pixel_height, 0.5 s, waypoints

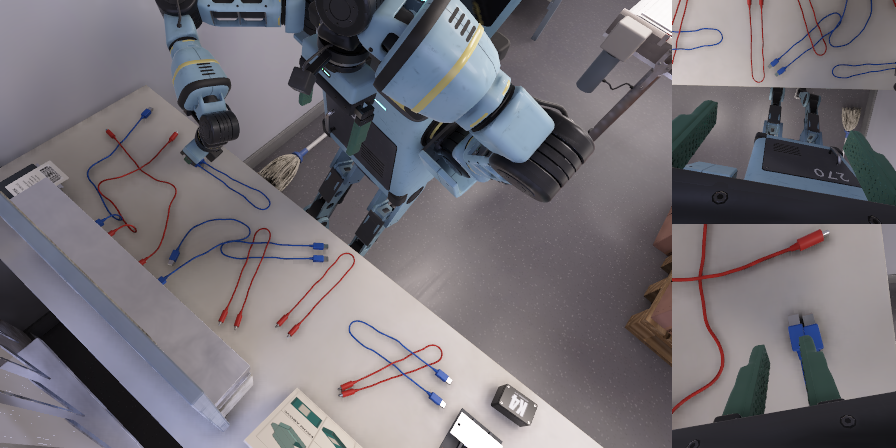R -245 944 724, -44 87 25, 52 2 85, 27. L 64 488 465, 0 100 0, -63 0 77, 110. Base. Camera 1008, 13 86 50, 99 -15 0

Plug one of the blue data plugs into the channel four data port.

R201167023502501499497 L328120520 B500500500
